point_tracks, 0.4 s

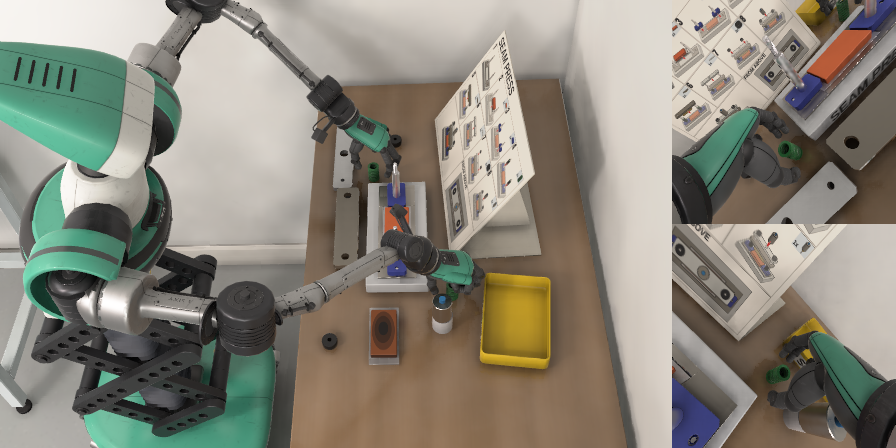R 236 125 1652, 9 61 78, 97 -22 6, 56, tips 15 11 124, 24 82 125, 6 82 126, -10 41 66, -22 39 60. L 86 -130 1871, 8 62 78, -95 -19 25, 56, tips 15 -11 124, 24 -82 126, 7 -82 125, -10 -41 66, -22 -39 60. Base. Camera 2227, -9 -62 -78
0: (452.8, 249.9, 1.558)
1: (433.2, 288.8, 1.650)
2: (469.3, 280.4, 1.654)
3: (0.015, 0.011, 0.124)
4: (0.024, 0.082, 0.125)
5: (0.006, 0.082, 0.126)
6: (-0.010, 0.041, 0.066)
7: (-0.022, 0.039, 0.060)
10: (369.9, 129.6, 1.777)
11: (356.7, 163.7, 1.880)
12: (388.5, 169.4, 1.861)
13: (0.015, -0.011, 0.124)
14: (0.024, -0.082, 0.126)
15: (0.007, -0.082, 0.125)
16: (-0.010, -0.041, 0.066)
17: (-0.022, -0.039, 0.060)
base: (0.000, 0.000, 0.000)

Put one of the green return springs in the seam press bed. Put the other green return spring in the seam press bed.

0: (454.0, 249.8, 1.558)
1: (438.6, 287.7, 1.650)
2: (466.1, 281.4, 1.654)
3: (0.015, 0.022, 0.124)
4: (0.024, 0.072, 0.125)
5: (0.006, 0.071, 0.125)
7: (-0.021, 0.039, 0.059)
10: (370.0, 129.6, 1.779)
11: (360.4, 164.3, 1.880)
12: (385.0, 168.7, 1.865)
13: (0.015, -0.021, 0.124)
14: (0.024, -0.072, 0.126)
15: (0.007, -0.072, 0.126)
17: (-0.021, -0.039, 0.059)
